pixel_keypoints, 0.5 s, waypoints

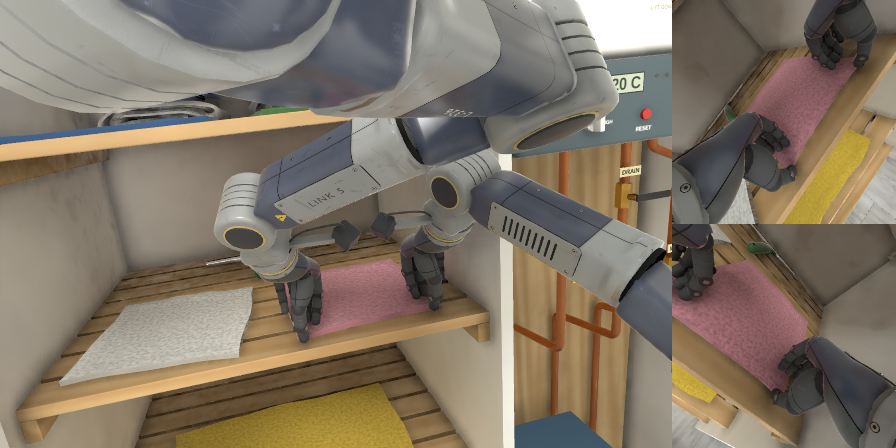R 143 116 677, 18 93 31, -31 -25 92, 29, tips 15 25 124, 21 70 125, 4 69 125, -12 68 122, -28 69 109. L -41 149 629, 9 95 29, -19 31 -93, 30, tips 14 -24 124, 21 -68 125, 4 -69 125, -12 -70 122, -28 -71 109. Camera 1249, -11 -96 -25

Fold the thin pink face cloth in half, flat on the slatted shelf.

R579507503594616513584603491t501511498i500494499m500497499r500495500l500497500 L463540504469660517475645487t502486498i500508498m500505499r500508500l500507500
